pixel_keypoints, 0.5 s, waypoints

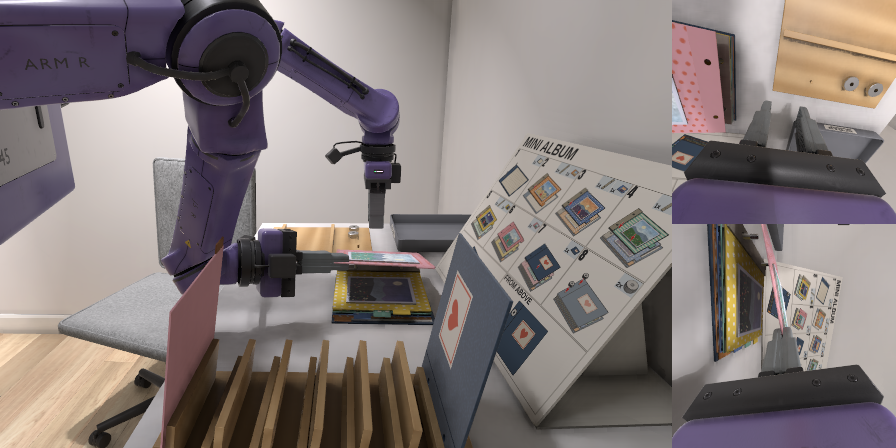R 5 58 681, 95 2 31, 4 -100 -6, 1. L 81 -10 906, 0 95 30, 3 -30 95, 36. Base. Camera 348, 0 -95 -30

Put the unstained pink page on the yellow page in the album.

R425565505502571505502555505 L540404500 B500500500
